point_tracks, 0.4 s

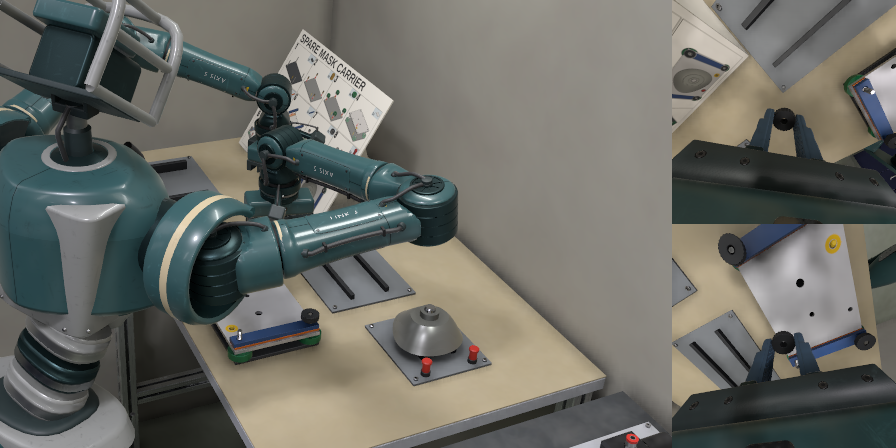R -101 55 1682, -6 86 51, -97 7 -23, 29. L -124 -54 1862, -6 86 50, -44 43 -79, 28. Base. Camera 1002, 6 -86 -50
0: (278.3, 194.2, 1.621)
1: (290.0, 253.9, 1.688)
2: (262.1, 255.9, 1.677)
10: (272.0, 137.6, 1.802)
11: (263.9, 199.9, 1.843)
12: (276.2, 189.6, 1.881)
base: (0.000, 0.000, 0.000)

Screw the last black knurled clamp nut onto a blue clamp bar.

0: (260.4, 192.8, 1.611)
1: (263.9, 253.1, 1.676)
2: (252.9, 255.1, 1.668)
10: (271.9, 137.4, 1.802)
11: (267.4, 196.6, 1.854)
12: (272.7, 192.2, 1.870)
